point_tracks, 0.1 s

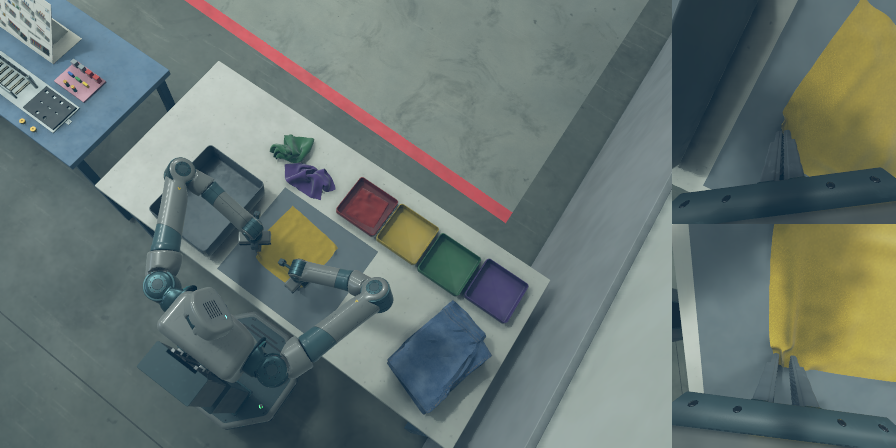R -153 262 2199, -5 34 94, 67 -68 28, 19. L -339 107 2241, -5 34 94, 100 -2 6, 2. Base. Camera 2976, 5 -34 -94
0: (298.7, 277.6, 2.087)
1: (296.0, 287.6, 2.194)
2: (302.4, 281.1, 2.205)
10: (254.5, 238.8, 2.129)
11: (259.7, 247.4, 2.242)
12: (254.6, 247.5, 2.240)
base: (0.000, 0.000, 0.000)

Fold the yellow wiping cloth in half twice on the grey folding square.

0: (299.2, 277.5, 2.091)
1: (296.9, 287.1, 2.199)
2: (302.4, 281.4, 2.208)
10: (254.6, 238.8, 2.129)
11: (259.5, 247.4, 2.242)
12: (254.9, 247.5, 2.241)
